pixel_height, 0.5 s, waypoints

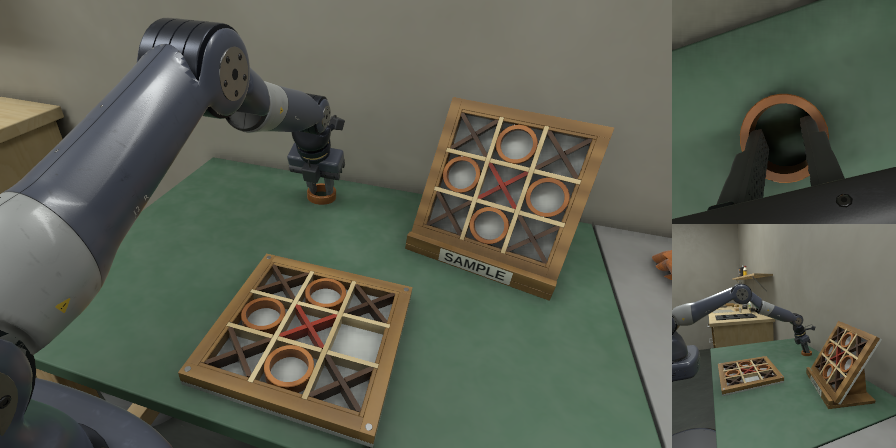R -22 487 840, 11 94 33, 95 0 -31, 30. Base. Camera 506, 1 57 82, 100 -2 0

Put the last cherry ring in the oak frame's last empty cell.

R321177057501497499502 B500500500
